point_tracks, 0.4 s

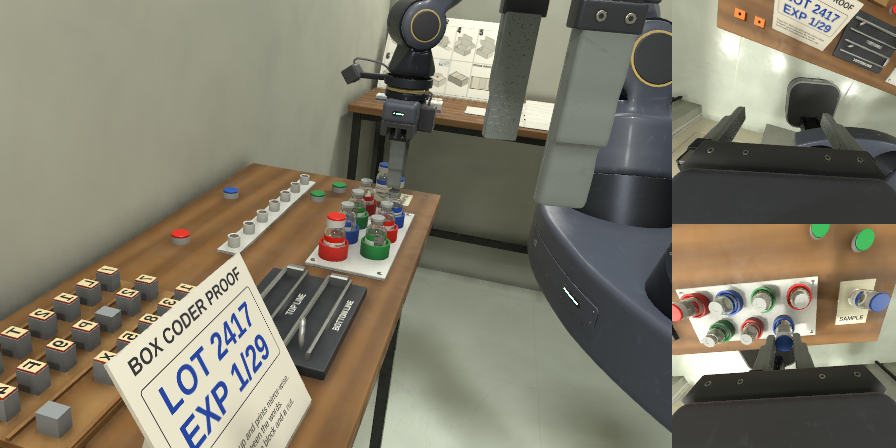R 93 -74 893, -8 92 38, 27 -35 90, 24. L 102 -43 308, -8 92 38, 4 -38 92, 110. Camera 353, 9 -92 -38
0: (405.5, 96.9, 0.847)
1: (392.6, 179.2, 0.873)
2: (397.7, 171.3, 0.912)
10: (582.5, -115.7, 0.262)
11: (499.5, 116.7, 0.368)
12: (566.7, 181.0, 0.248)

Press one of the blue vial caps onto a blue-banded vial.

0: (405.3, 99.6, 0.848)
1: (392.8, 181.2, 0.876)
2: (397.3, 174.2, 0.911)
10: (583.4, -115.7, 0.262)
11: (499.8, 116.8, 0.368)
12: (567.3, 181.3, 0.248)
